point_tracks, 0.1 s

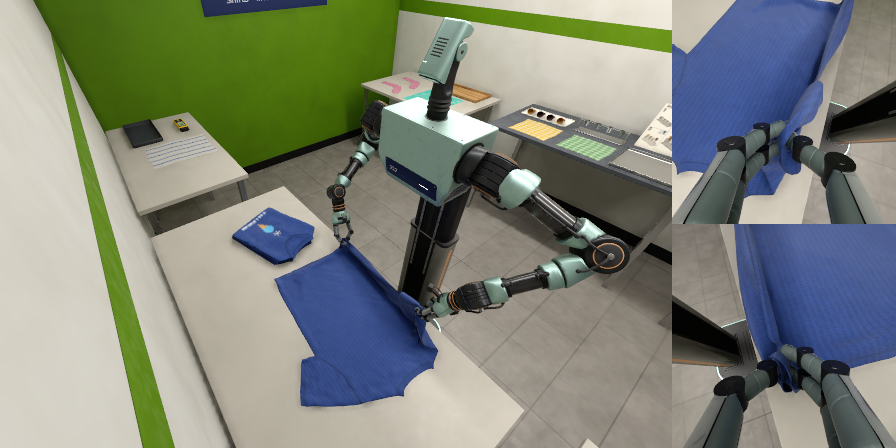R 43 82 1439, 18 97 16, -94 22 -25, 0, tips 0 -4 145, 12 5 148, -12 4 146. L 299 300 1066, -43 41 80, 61 -53 59, 0, tips 0 7 146, 12 -6 148, -12 -6 147. Base. Camera 1895, 0 -75 -67
0: (339.5, 215.5, 1.419)
1: (346.2, 240.0, 1.441)
2: (342.2, 241.0, 1.436)
3: (0.000, -0.004, 0.145)
4: (0.012, 0.005, 0.148)
5: (-0.012, 0.004, 0.146)
10: (446.0, 302.4, 0.970)
11: (422.2, 307.3, 1.072)
12: (419.7, 311.3, 1.060)
13: (0.000, 0.007, 0.146)
14: (0.012, -0.006, 0.148)
15: (-0.012, -0.006, 0.147)
base: (0.000, 0.000, 0.000)

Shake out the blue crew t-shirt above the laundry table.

0: (338.0, 216.3, 1.417)
1: (345.1, 240.5, 1.440)
2: (341.1, 241.6, 1.435)
3: (0.000, 0.026, 0.125)
4: (0.012, -0.021, 0.132)
5: (-0.012, -0.020, 0.133)
10: (440.6, 305.8, 0.965)
11: (418.0, 310.5, 1.068)
12: (415.3, 314.5, 1.056)
13: (0.000, -0.026, 0.125)
14: (0.012, 0.020, 0.133)
15: (-0.012, 0.019, 0.133)
